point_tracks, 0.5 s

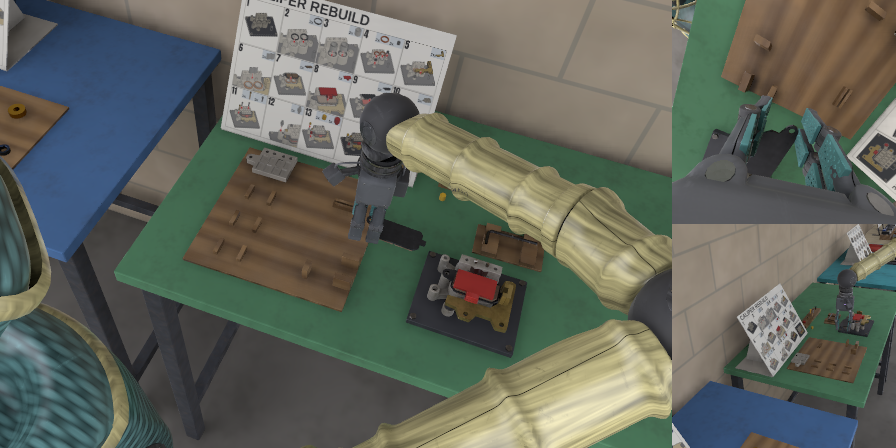R 52 -6 1112, -11 60 80, 14 -78 61, 42. Base. Camera 971, 7 -62 -78
0: (376.7, 173.5, 1.016)
1: (363.2, 234.2, 1.093)
2: (367.4, 205.8, 1.131)
base: (0.000, 0.000, 0.000)

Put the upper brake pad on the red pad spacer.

0: (455.0, 204.4, 0.974)
1: (434.4, 262.9, 1.053)
2: (436.2, 237.3, 1.085)
